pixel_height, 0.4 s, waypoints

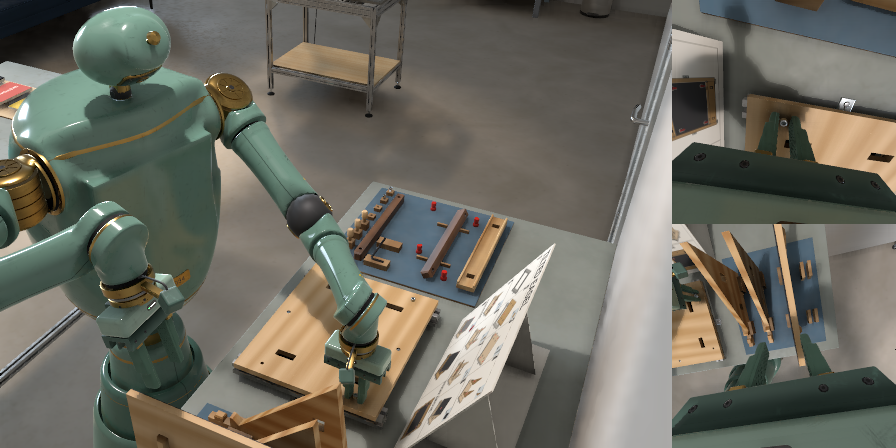R -224 723 696, 23 97 -12, -40 -2 -92, 45. L 60 988 892, 0 100 1, -89 0 46, 16. Base. Camera 1037, 1 56 83, 100 -2 0

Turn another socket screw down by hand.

R162365314 L355392049500442500500 B500500500
